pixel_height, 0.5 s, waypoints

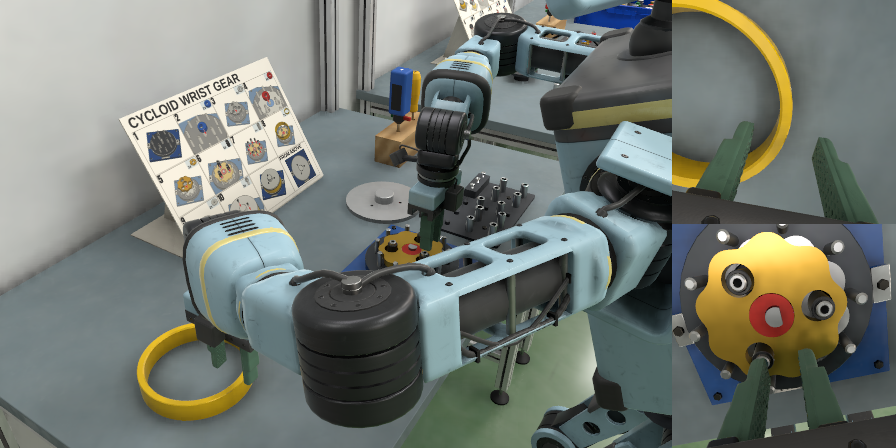R 166 606 888, 0 100 0, 54 0 84, 24. L -144 622 599, 0 100 0, 84 0 -55, 47. Base. Camera 688, 0 54 84, 100 0 0

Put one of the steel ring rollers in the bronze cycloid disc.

R471202074500500500500 L234364067 B500500500
